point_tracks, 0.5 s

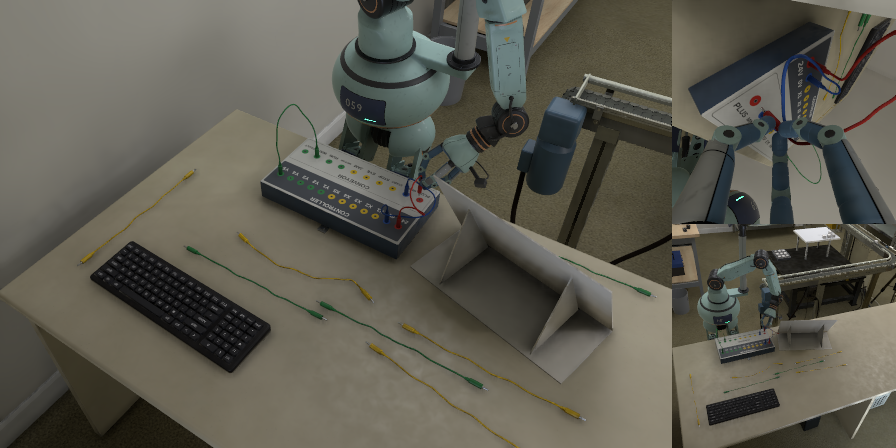R 211 -107 1540, -73 54 41, -66 -45 -60, 7, tips 0 -20 149, 7 -2 141, -7 -2 141. Base. Camera 1147, 0 -70 -71
0: (461.9, 149.9, 1.492)
1: (424.9, 181.9, 1.549)
2: (418.4, 176.4, 1.532)
3: (0.000, -0.020, 0.149)
4: (0.007, -0.002, 0.141)
5: (-0.007, -0.002, 0.141)
base: (0.000, 0.000, 0.000)

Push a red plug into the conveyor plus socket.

0: (461.9, 149.9, 1.492)
1: (425.3, 182.2, 1.550)
2: (418.0, 176.0, 1.531)
3: (0.000, -0.017, 0.148)
4: (-0.010, -0.006, 0.129)
5: (0.009, -0.006, 0.130)
base: (0.000, 0.000, -0.001)
